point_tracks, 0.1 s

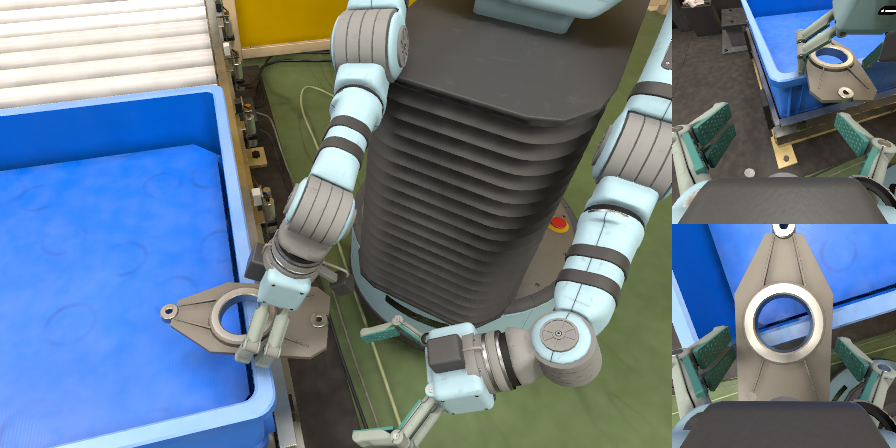R -105 129 672, -38 62 69, 6 -72 69, 120. L 31 194 583, -88 29 38, 5 -73 68, 120. Camera 1011, 1 -68 -73
0: (286.4, 268.3, 0.590)
1: (250.1, 362.9, 0.624)
2: (267.0, 275.9, 0.720)
10: (458.4, 367.0, 0.537)
11: (362.1, 333.2, 0.631)
12: (360.0, 445.4, 0.535)

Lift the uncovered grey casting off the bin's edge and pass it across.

0: (286.0, 265.5, 0.585)
1: (249.6, 360.9, 0.620)
2: (266.6, 273.6, 0.716)
10: (458.4, 366.8, 0.537)
11: (362.1, 333.2, 0.631)
12: (360.2, 445.3, 0.535)
